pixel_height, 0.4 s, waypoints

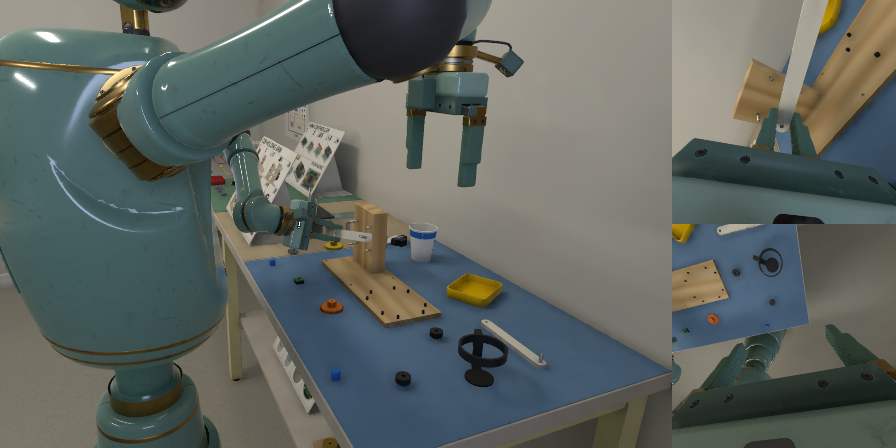R 138 116 624, 0 100 0, 39 0 -92, 110. L 5 367 1090, 88 31 36, -18 92 -34, 19. Base. Camera 486, 1 30 95, 100 -2 0

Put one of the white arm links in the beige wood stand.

R437167369 L338240081510500465491 B500500500
